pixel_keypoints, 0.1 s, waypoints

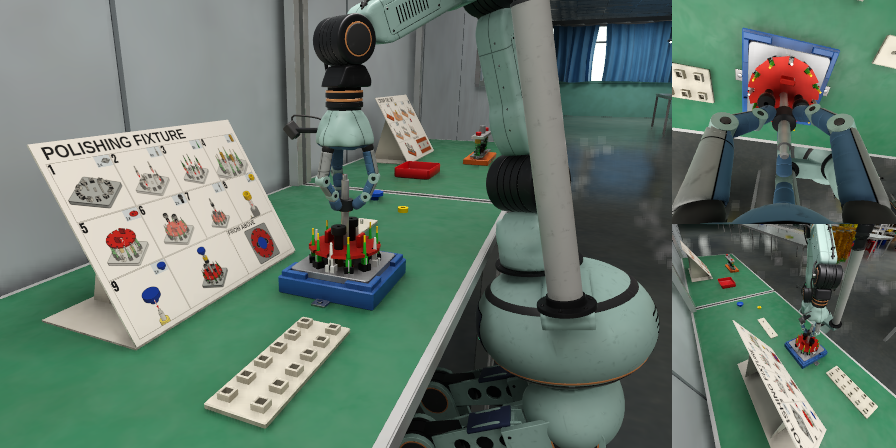R 15 -40 824, 1 96 29, 70 -21 68, 22, tips 0 -19 146, 16 11 147, -17 10 146. Base. Camera 347, 0 -96 -29

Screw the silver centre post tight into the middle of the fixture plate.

R507356500501468501514461500t500499500i501501500m499501500 B500500500
